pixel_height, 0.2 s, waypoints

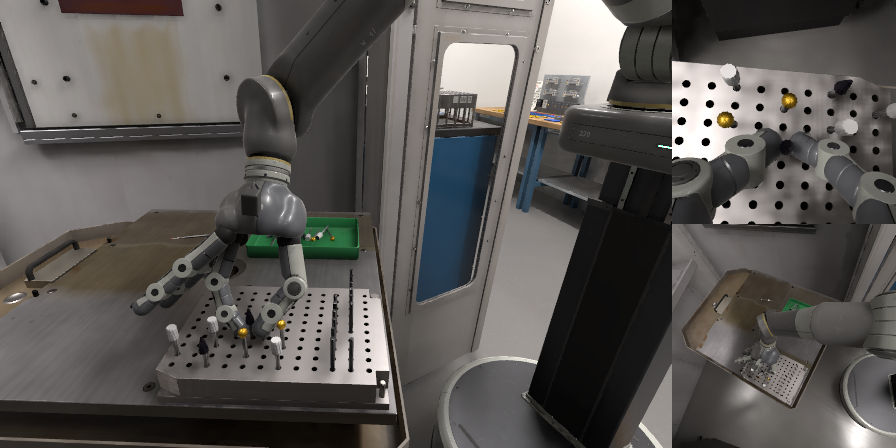R -106 293 355, -8 86 -50, -100 -8 3, 4, tips 0 -13 176, 30 124 157, 0 13 178, -30 124 157. Base. Camera 359, 0 41 91, 100 0 0

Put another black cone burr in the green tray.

R250311077501500500496t500504498i500496503m500494497r500495504 B500500500
